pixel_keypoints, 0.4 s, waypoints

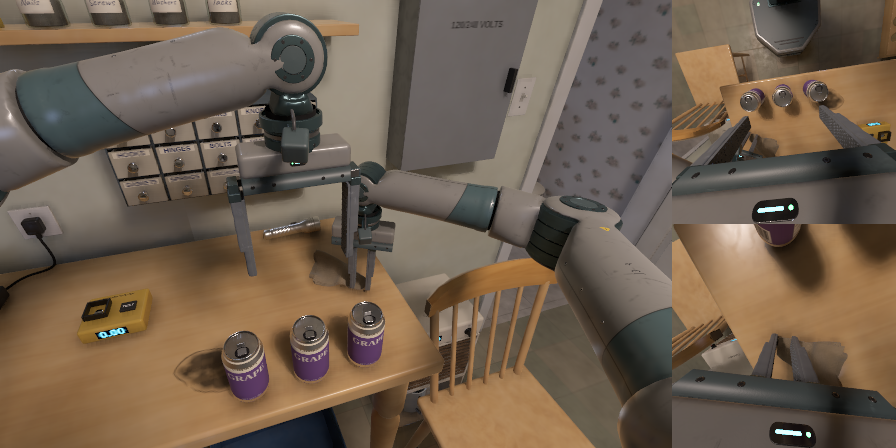R 58 137 790, 0 83 56, -98 -12 18, 25. L -50 44 480, 0 83 55, -95 17 -25, 128. Camera 1458, 0 -83 -56

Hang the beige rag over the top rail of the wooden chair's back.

R526529503533591503514587503 L459432500412560500513531500
